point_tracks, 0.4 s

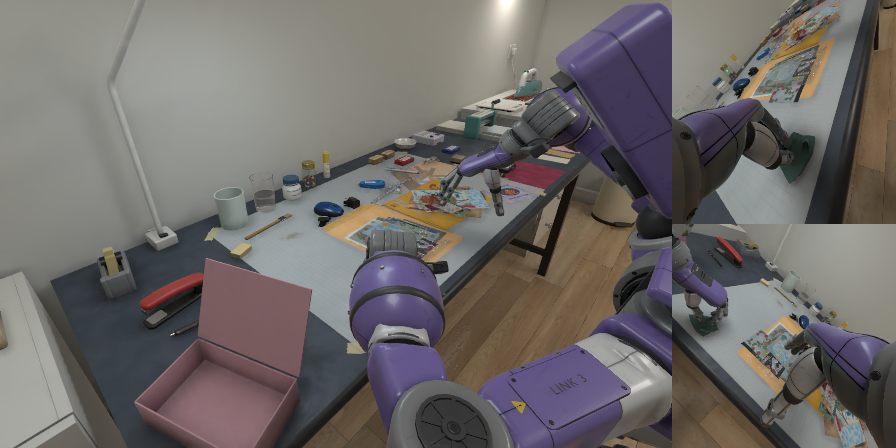R 292 -40 766, 4 86 50, -87 -22 45, 96, tips 15 -12 123, 21 106 124, 4 106 125, -13 107 122. L 102 153 734, 3 85 53, 3 53 -85, 5, tips 15 -37 125, 21 -56 125, 4 -57 125, -13 -57 122. Camera 526, -4 -86 -51
0: (478.8, 150.9, 0.706)
1: (498.6, 209.8, 0.740)
2: (443.0, 199.3, 0.792)
3: (0.015, -0.012, 0.123)
4: (0.021, 0.106, 0.124)
5: (0.004, 0.106, 0.125)
6: (-0.013, 0.107, 0.122)
10: (387.0, 250.0, 0.670)
11: (385.2, 301.0, 0.723)
12: (383.4, 292.5, 0.745)
13: (0.015, -0.037, 0.125)
14: (0.021, -0.056, 0.125)
15: (0.004, -0.057, 0.125)
16: (-0.013, -0.057, 0.122)

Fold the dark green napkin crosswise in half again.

0: (478.7, 150.9, 0.706)
1: (498.5, 209.8, 0.740)
2: (442.9, 199.3, 0.793)
10: (386.9, 251.3, 0.672)
11: (385.8, 304.7, 0.719)
12: (383.0, 291.1, 0.752)
13: (0.013, -0.022, 0.124)
14: (0.021, -0.057, 0.125)
